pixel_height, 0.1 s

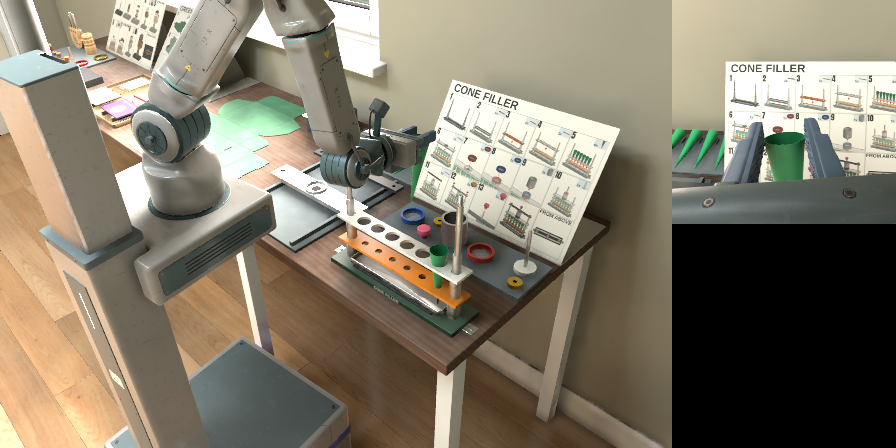R 129 535 1040, 66 15 73, 75 -6 -66, 34. Base. Camera 832, -4 58 81, 100 7 0

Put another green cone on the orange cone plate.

R417147294515501491496
